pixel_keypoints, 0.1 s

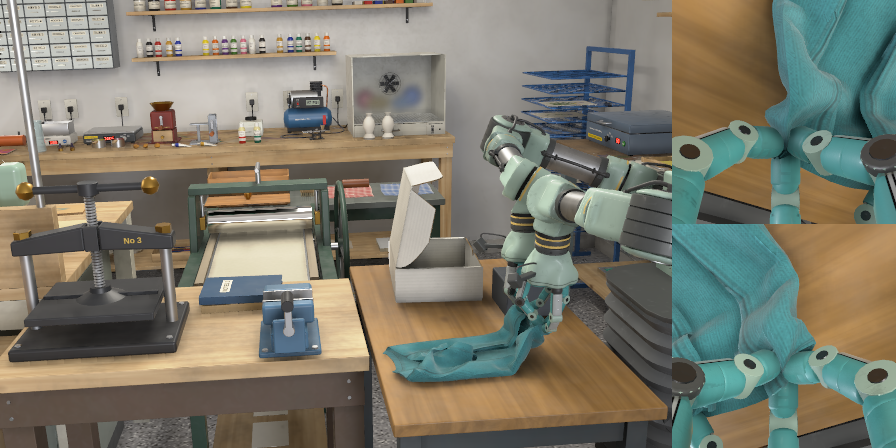R 367 157 1409, 4 98 17, 83 -13 54, 2, tips 0 -11 143, 7 4 142, -7 4 142. L 378 182 1322, 3 93 37, -90 -13 41, 2, tips 0 10 143, 8 -4 142, -7 -3 142. Base. Camera 622, -3 -96 -27

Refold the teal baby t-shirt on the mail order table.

R677519494671613493682609496t500517489i480488485m521488485 L700546494686635496704639493t500483489i477513483m521511485 B500500500
